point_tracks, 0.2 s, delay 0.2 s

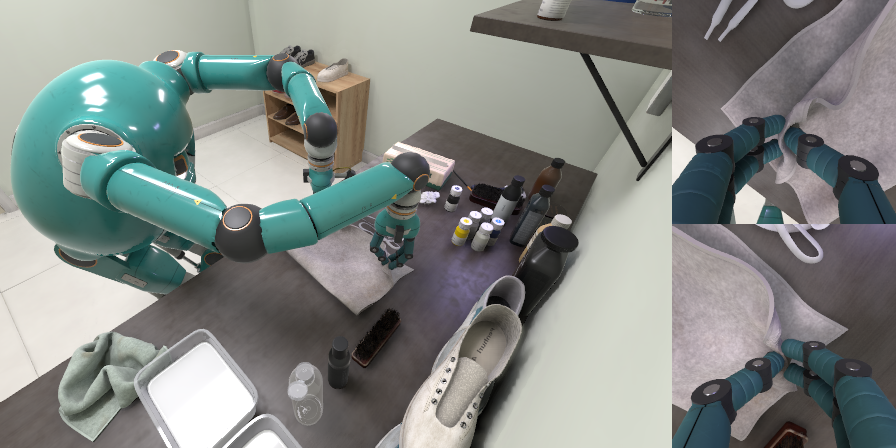R 121 81 723, -4 73 68, 100 9 -4, 0, tips 0 -8 147, 12 6 148, -12 6 148. L -39 -29 839, -3 73 68, 4 68 -73, 0, tips 0 9 147, 12 -6 148, -12 -7 147. Camera 598, 2 -73 -68
0: (397.1, 219.5, 0.642)
1: (383.7, 258.3, 0.724)
2: (392.5, 259.0, 0.723)
3: (0.000, -0.008, 0.147)
4: (0.012, 0.006, 0.148)
5: (-0.012, 0.006, 0.148)
10: (319.9, 173.8, 0.757)
11: (320.1, 214.4, 0.832)
12: (320.0, 209.4, 0.847)
13: (0.000, 0.009, 0.147)
14: (0.012, -0.006, 0.148)
15: (-0.012, -0.007, 0.147)

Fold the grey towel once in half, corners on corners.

0: (397.8, 218.8, 0.645)
1: (385.0, 257.9, 0.726)
2: (393.7, 258.2, 0.726)
3: (0.000, 0.007, 0.140)
4: (0.012, -0.007, 0.143)
5: (-0.012, -0.004, 0.143)
10: (321.5, 173.6, 0.760)
11: (321.2, 214.0, 0.835)
12: (321.6, 209.0, 0.850)
13: (0.000, -0.006, 0.140)
14: (0.012, 0.006, 0.143)
15: (-0.012, 0.003, 0.143)
